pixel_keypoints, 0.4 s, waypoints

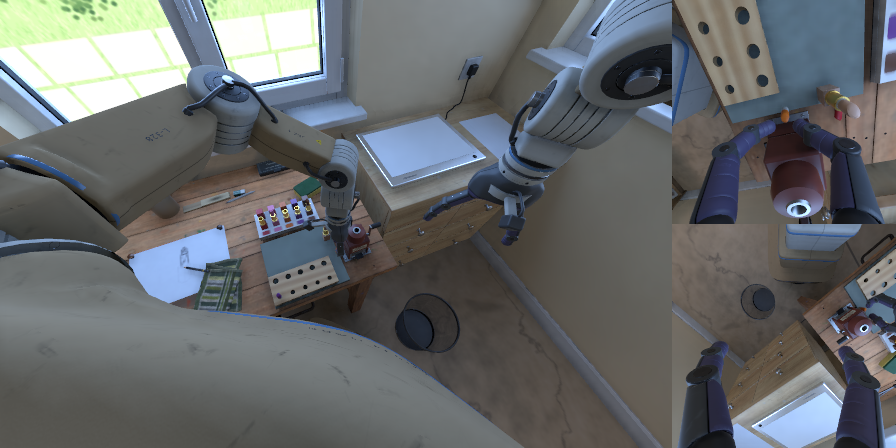R 255 6 435, 0 54 84, -93 -31 20, 126, tips 0 -74 146, 0 74 147. L 5 62 670, 0 54 84, -18 -83 53, 20, tips 0 19 146, 0 -18 146. Base. Camera 668, 0 -54 -84

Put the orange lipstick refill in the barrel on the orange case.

R669440500 L501506546499526542502546537t500500500i500500500 B500500500
